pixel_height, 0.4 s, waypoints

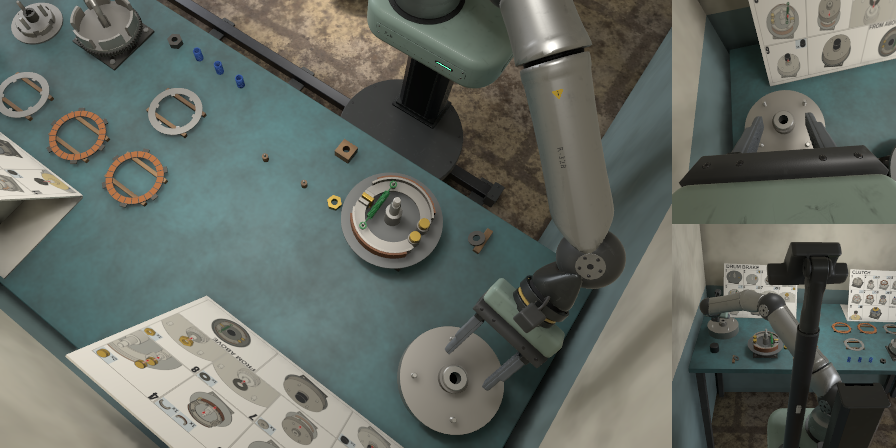R 195 752 54, -53 67 -52, -70 0 71, 60. Camera 863, 0 94 33, 100 0 0

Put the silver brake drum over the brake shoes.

R459374083499501500500
